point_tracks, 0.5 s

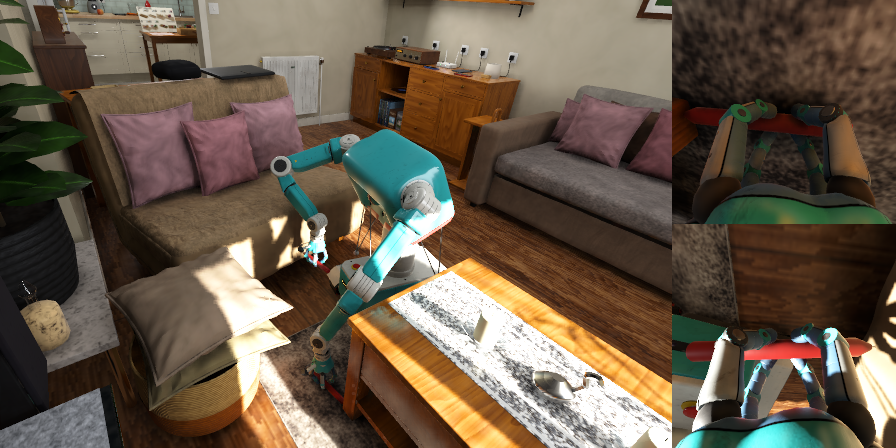R -94 175 1675, -6 85 52, 7 -52 85, 27, tips 0 -20 122, 20 0 122, 0 20 122, -20 0 122. L -48 608 1399, 2 92 40, -100 0 3, 27, tips 0 20 123, 20 0 122, 0 -20 123, -20 0 122. Base. Camera 1271, 6 -85 -52
0: (315.6, 239.4, 1.612)
1: (314.2, 263.9, 1.656)
2: (315.4, 257.7, 1.695)
3: (0.000, -0.020, 0.122)
4: (0.020, 0.000, 0.122)
5: (0.000, 0.020, 0.122)
6: (-0.020, 0.000, 0.122)
10: (321.6, 356.3, 1.351)
11: (316.4, 380.2, 1.399)
12: (328.6, 380.3, 1.398)
13: (0.000, 0.020, 0.123)
14: (0.020, 0.000, 0.122)
15: (0.000, -0.020, 0.123)
16: (-0.020, 0.000, 0.122)
base: (0.000, 0.000, 0.000)

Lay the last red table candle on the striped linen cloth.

0: (315.6, 239.3, 1.612)
1: (314.3, 262.8, 1.662)
2: (315.2, 258.7, 1.689)
3: (0.000, -0.009, 0.117)
4: (0.004, -0.002, 0.114)
5: (0.003, 0.004, 0.114)
6: (-0.005, -0.002, 0.114)
10: (319.2, 352.2, 1.353)
11: (316.4, 376.3, 1.400)
12: (324.7, 376.3, 1.399)
13: (0.000, 0.009, 0.117)
14: (0.003, 0.000, 0.114)
15: (0.000, -0.002, 0.113)
16: (-0.004, 0.000, 0.114)
